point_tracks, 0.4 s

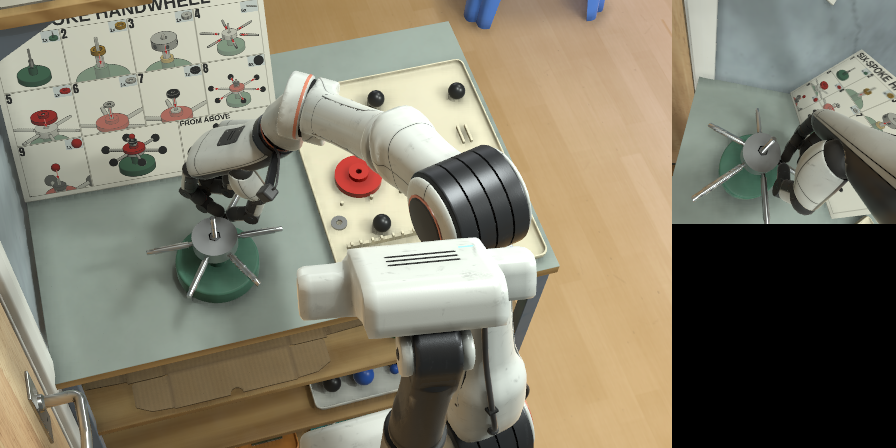R -164 -12 1621, 2 62 78, -93 -27 23, 0, tips 24 55 154, 26 79 156, 9 63 92, -15 60 82, -31 58 74. Base. Camera 2333, 3 -54 -84
0: (218.9, 162.5, 1.527)
1: (232.9, 217.2, 1.618)
2: (220.9, 213.6, 1.623)
3: (0.024, 0.055, 0.154)
4: (0.026, 0.079, 0.156)
5: (0.009, 0.063, 0.092)
6: (-0.015, 0.060, 0.082)
7: (-0.031, 0.058, 0.074)
base: (0.000, 0.000, 0.000)

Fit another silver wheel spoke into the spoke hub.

0: (218.9, 162.5, 1.527)
1: (233.7, 217.4, 1.618)
2: (220.0, 213.3, 1.623)
3: (0.024, 0.049, 0.154)
4: (0.025, 0.086, 0.156)
5: (0.009, 0.063, 0.093)
6: (-0.015, 0.060, 0.083)
7: (-0.030, 0.058, 0.075)
